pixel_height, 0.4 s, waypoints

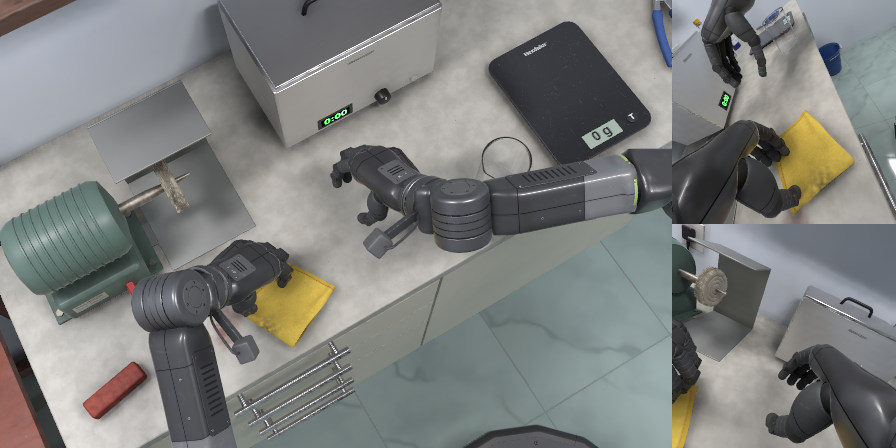R -17 1020 417, -34 94 4, -49 -21 85, 46, tips 15 16 124, 21 77 126, 4 78 125, -12 78 122, -27 80 110. L -147 1086 297, 1 100 -3, -67 -1 -74, 41, tips 15 -20 124, 21 -76 125, 4 -77 125, -13 -77 122, -28 -78 109. Camera 1103, -4 94 35, 100 4 0

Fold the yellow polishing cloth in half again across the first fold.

R352197084500500500499t500500500i500500500m500500500r500500500l500500500 L262296015501500499520t500512500i500496500m500487501r500496500l500495500
